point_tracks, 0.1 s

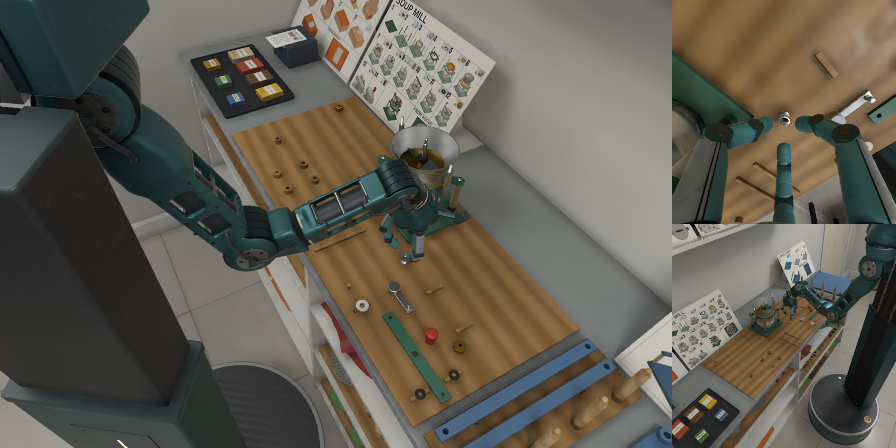R 151 45 1014, 0 65 76, -73 52 -44, 32, tips 0 -24 152, 21 12 153, -21 12 153. Base. Camera 864, 0 -65 -76
0: (413.6, 205.9, 0.923)
1: (414.7, 237.9, 1.025)
2: (398.2, 251.0, 1.003)
3: (0.000, -0.024, 0.152)
4: (0.021, 0.012, 0.153)
5: (-0.021, 0.012, 0.153)
base: (0.000, 0.000, 0.000)

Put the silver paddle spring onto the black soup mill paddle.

0: (411.9, 212.2, 0.938)
1: (413.2, 243.2, 1.040)
2: (396.7, 256.1, 1.018)
